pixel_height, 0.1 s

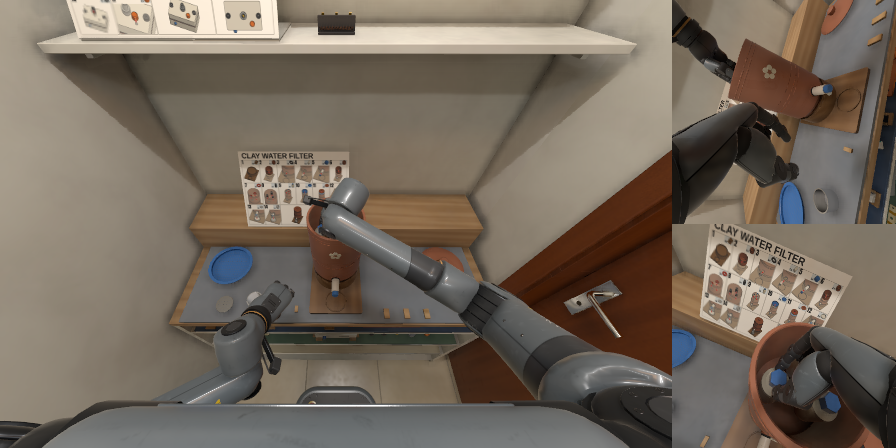R -38 540 444, -30 94 -14, 5 16 99, 10, tips 15 25 123, 25 60 126, 6 44 69, -13 40 61. L -164 622 238, -30 89 34, -58 11 -81, 20, tips 17 -21 124, 26 -72 125, 6 -44 74, -13 -40 66. Base. Head 0 50. Camera 875, 0 77 64, 100 0 0

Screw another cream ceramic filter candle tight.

R323226333499520499490t505516496i498480491m500500497r500501497 L277301253500500500501t500501500i500499500m500500500r500499499 B500500500 E501500
